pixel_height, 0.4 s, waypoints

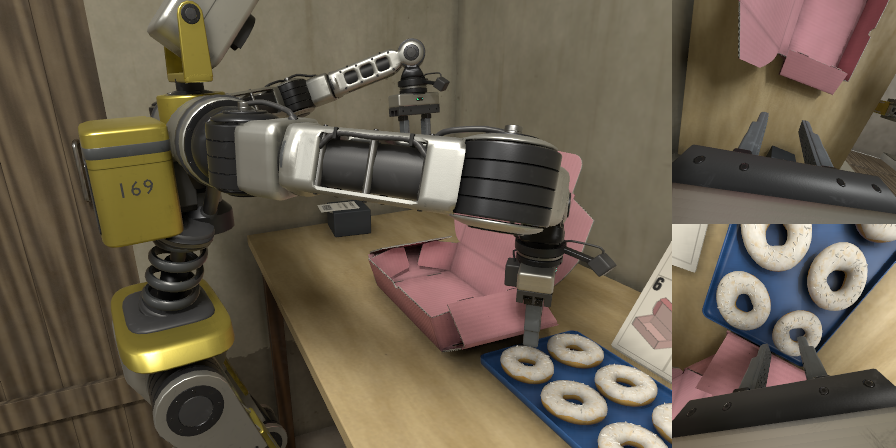R 288 411 650, 0 100 0, -44 0 -90, 38. L 181 194 1121, 4 99 -13, -90 -2 -43, 44. Base. Camera 477, -2 32 95, 100 5 0

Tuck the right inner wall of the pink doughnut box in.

R536322085507496500511 L413161247486477502500 B500500500
